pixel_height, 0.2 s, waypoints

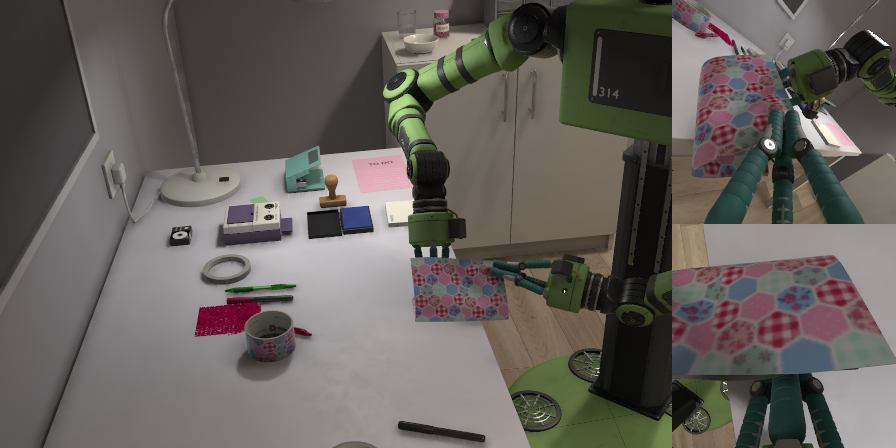R 122 782 1136, -2 84 -55, -88 -28 -40, 15. L 230 720 1110, -90 -8 42, 22 -93 30, 4. Camera 801, -4 48 88, 100 7 0

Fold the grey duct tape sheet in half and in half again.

R433293017501500500501 L495272062461505497496
